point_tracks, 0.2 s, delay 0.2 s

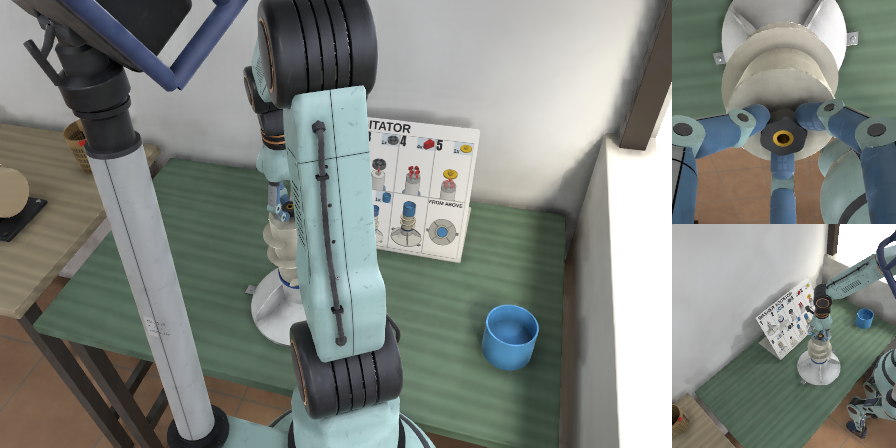R -83 -32 1047, 6 72 69, 57 54 -62, 25, tips 0 -20 146, 17 8 146, -20 10 146. Base. Camera 976, -7 -72 -69
0: (281.9, 153.2, 0.965)
1: (284.1, 199.3, 1.061)
2: (296.6, 211.9, 1.034)
3: (0.000, -0.020, 0.146)
4: (0.017, 0.008, 0.146)
5: (-0.020, 0.010, 0.146)
base: (0.000, 0.000, 0.000)

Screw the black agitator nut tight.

0: (282.0, 153.1, 0.963)
1: (281.3, 196.3, 1.067)
2: (300.1, 215.0, 1.025)
3: (0.000, -0.034, 0.146)
4: (0.031, 0.017, 0.146)
5: (-0.032, 0.018, 0.146)
